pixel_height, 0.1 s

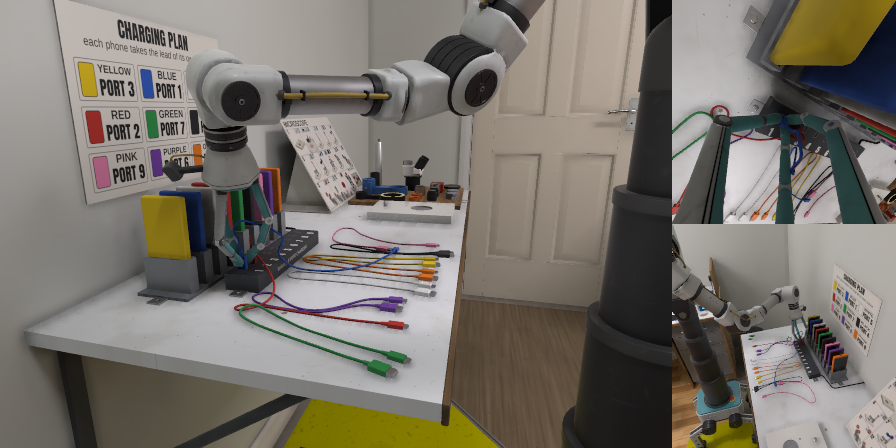R -163 238 701, -2 96 29, 27 -27 92, 0, tips 0 -9 196, 3 5 200, -3 4 199. Base. Camera 286, 0 25 97, 100 2 0

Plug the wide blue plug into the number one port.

R242262040500500499572t500534484i453470465m547470466 B500500500
